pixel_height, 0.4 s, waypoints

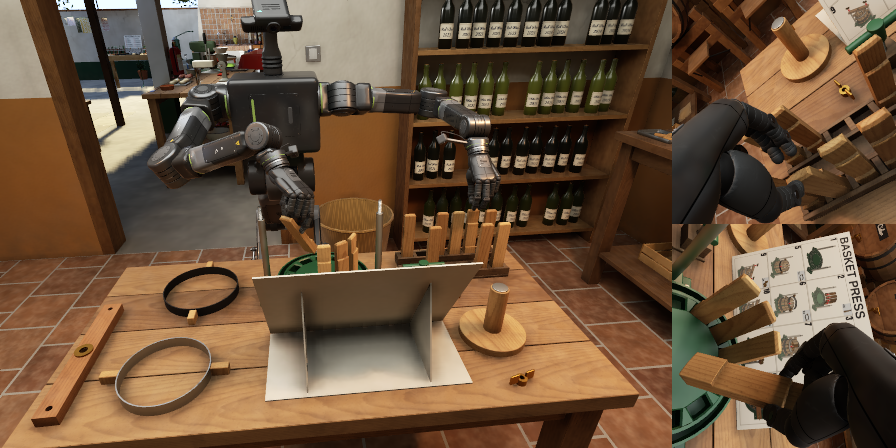R -106 434 851, -14 96 -25, 86 0 -50, 13, tips 16 28 124, 15 68 125, 7 45 62, -10 43 56, -22 42 51. L 392 475 1059, 0 100 1, -9 -1 100, 24, tips 15 -27 124, 24 -66 125, 6 -67 125, -10 -40 66, -21 -39 60. Base. Camera 664, -1 45 89, 100 2 0

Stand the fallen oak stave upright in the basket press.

R308219223479475510487t503535485i507460480m500500500r500501499l500501499 L474202189500500500501t500500500l500500500 B500500500
